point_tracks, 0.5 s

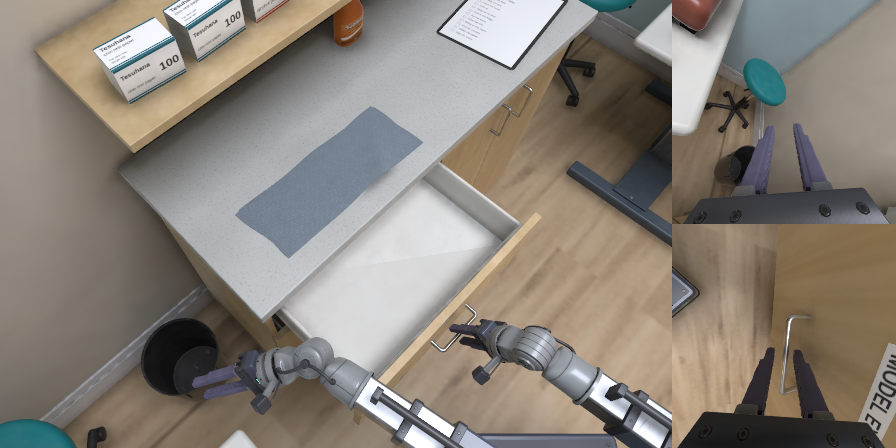R 275 245 1138, -33 10 94, -63 -77 -14, 27. L -252 315 989, -89 33 32, -45 -75 -49, 27. Camera 1865, -1 -46 -89
0: (492.8, 340.1, 1.026)
1: (465.4, 341.4, 1.142)
2: (453.0, 325.9, 1.135)
10: (256.4, 372.1, 0.951)
11: (197.1, 379.3, 0.978)
12: (211.1, 393.7, 1.001)

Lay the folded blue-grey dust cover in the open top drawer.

0: (494.5, 341.2, 1.024)
1: (466.9, 342.5, 1.140)
2: (454.5, 327.0, 1.134)
10: (256.5, 372.2, 0.951)
11: (197.1, 379.4, 0.978)
12: (211.1, 393.8, 1.001)
